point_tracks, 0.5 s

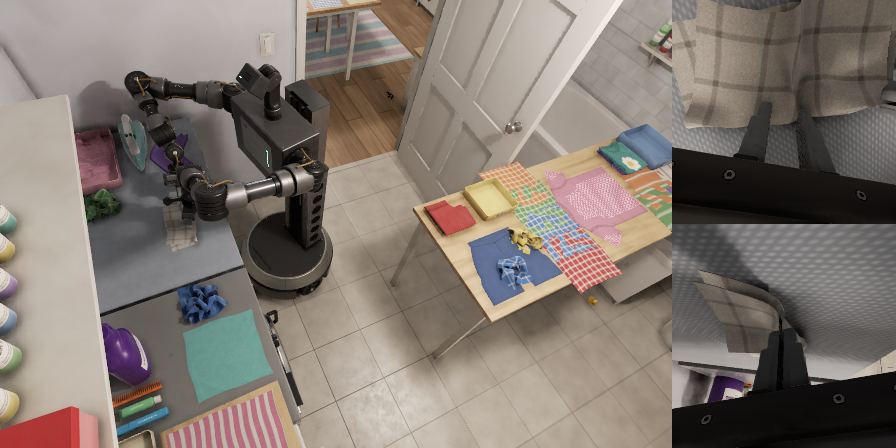R -659 -100 1631, 4 95 32, 80 -22 56, 2. L -611 -21 1589, -32 54 78, -7 -83 55, 25. Base. Camera 2238, 9 -56 -83
0: (176.7, 171.9, 1.593)
1: (178.7, 200.1, 1.625)
2: (184.0, 199.1, 1.637)
10: (189.4, 201.2, 1.496)
11: (189.5, 213.6, 1.602)
12: (187.9, 222.5, 1.577)
base: (0.000, 0.000, 0.000)

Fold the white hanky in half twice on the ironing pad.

0: (173.4, 167.9, 1.531)
1: (175.8, 196.3, 1.578)
2: (180.8, 194.6, 1.594)
10: (196.5, 208.5, 1.429)
11: (193.3, 216.7, 1.537)
12: (189.8, 228.9, 1.507)
